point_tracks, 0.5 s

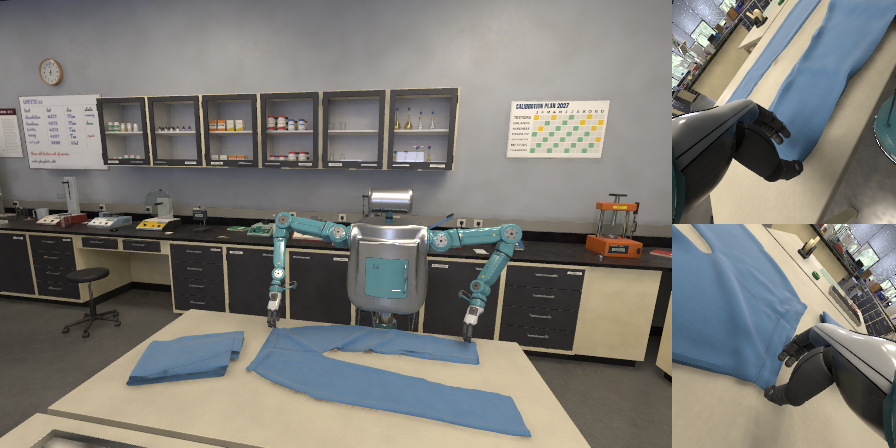R -288 468 1500, 0 97 23, -17 22 -96, 44, tips 15 17 124, 21 76 125, 4 76 126. L 594 505 1409, 1 98 21, 56 -18 81, 40, tips 15 -19 124, 21 -74 125, 4 -74 126. Base. Camera 778, 1 -98 -18
0: (273.7, 297.7, 1.472)
1: (277.2, 317.4, 1.530)
2: (272.4, 324.4, 1.469)
3: (0.015, 0.017, 0.124)
4: (0.021, 0.076, 0.125)
5: (0.004, 0.076, 0.126)
10: (469.5, 310.9, 1.383)
11: (468.8, 332.3, 1.433)
12: (465.9, 338.6, 1.384)
13: (0.015, -0.019, 0.124)
14: (0.021, -0.074, 0.125)
15: (0.004, -0.074, 0.126)
base: (0.000, 0.000, 0.000)

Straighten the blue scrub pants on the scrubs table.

0: (274.9, 303.4, 1.478)
1: (278.1, 322.7, 1.536)
2: (273.4, 329.9, 1.475)
3: (0.015, 0.018, 0.124)
5: (0.004, 0.077, 0.126)
10: (468.8, 315.4, 1.386)
11: (468.4, 336.5, 1.436)
12: (465.5, 343.1, 1.388)
15: (0.004, -0.074, 0.125)
